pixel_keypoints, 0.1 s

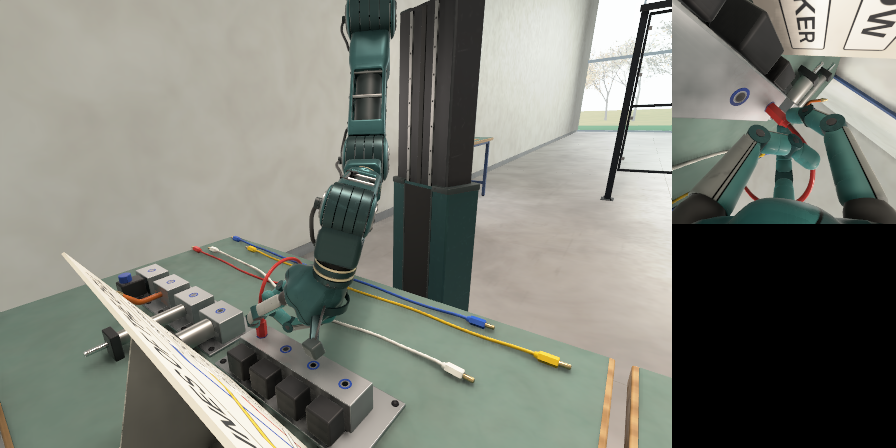R -118 155 548, -75 49 44, -57 -82 -6, 19, tips 0 29 106, 10 6 151, -11 6 152. Base. Camera 387, -4 -95 -30

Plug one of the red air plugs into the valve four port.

R480601503431656502422638504t500500500i485492491m516490490 B500500500
